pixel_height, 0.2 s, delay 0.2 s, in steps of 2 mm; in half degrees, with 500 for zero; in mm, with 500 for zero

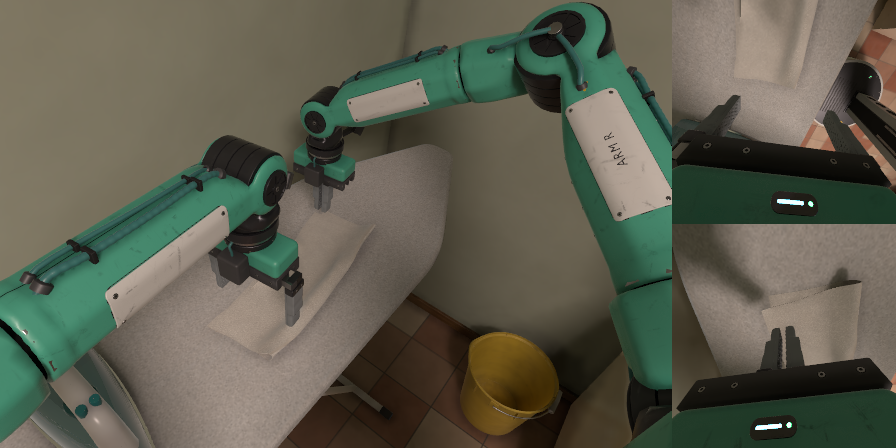R 7 586 680, 1 100 0, 86 -1 -51, 6. L -80 496 374, 0 100 0, 86 0 -51, 110. Camera 1524, 4 69 73, 100 -6 0

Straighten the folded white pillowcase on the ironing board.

R318216449500500500494 L256295514
